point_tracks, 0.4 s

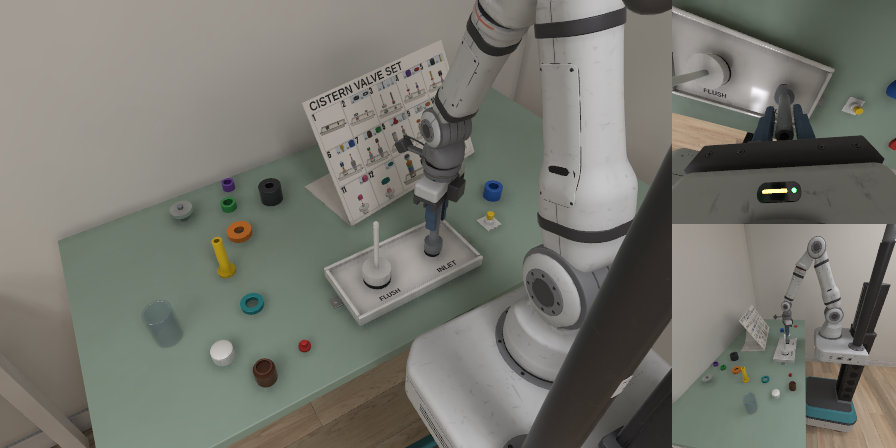R 201 -10 1003, 6 71 70, 61 -58 53, 27. Base. Camera 1627, -7 -71 -70
0: (439.8, 171.4, 0.919)
1: (428.9, 224.8, 0.991)
2: (440.6, 211.5, 1.016)
base: (0.000, 0.000, 0.000)

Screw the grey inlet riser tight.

0: (439.8, 171.0, 0.919)
1: (439.5, 225.6, 0.987)
2: (430.4, 210.3, 1.019)
